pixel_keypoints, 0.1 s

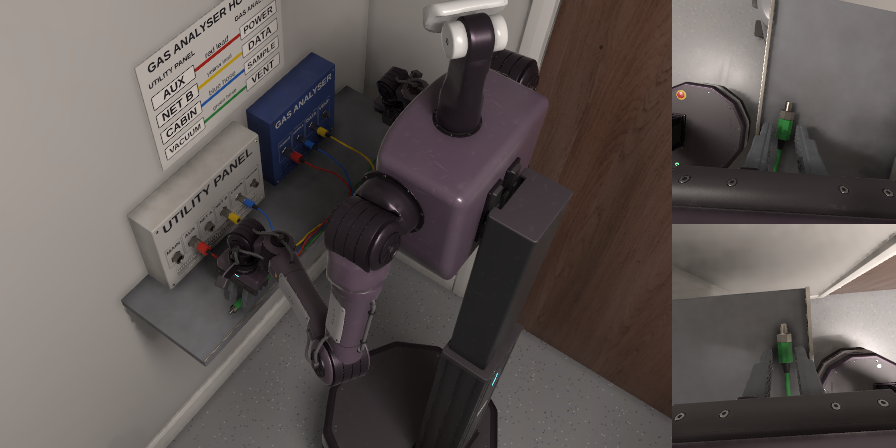R 169 -261 2028, 13 41 90, 81 49 -33, 24. L -223 171 1713, -17 68 71, -83 -48 27, 24. Base. Camera 1531, 1 -58 -81

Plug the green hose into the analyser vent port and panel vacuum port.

R558320501 L407561501395603501410618501 B500500500
